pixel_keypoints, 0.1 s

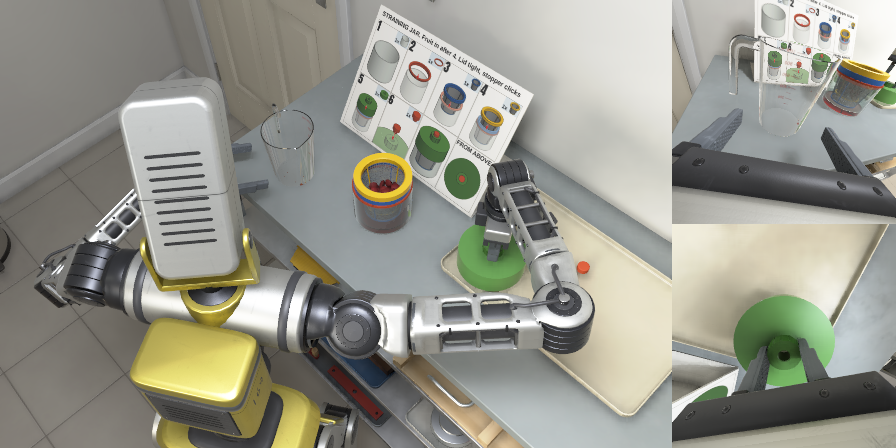R 315 43 1358, 7 58 81, -27 79 -55, 40. L -184 -131 1541, 91 -18 37, 38 73 -57, 110. Base. Camera 1229, -7 -58 -81

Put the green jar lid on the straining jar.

R665464483659507480656532488 L366424500 B500500500
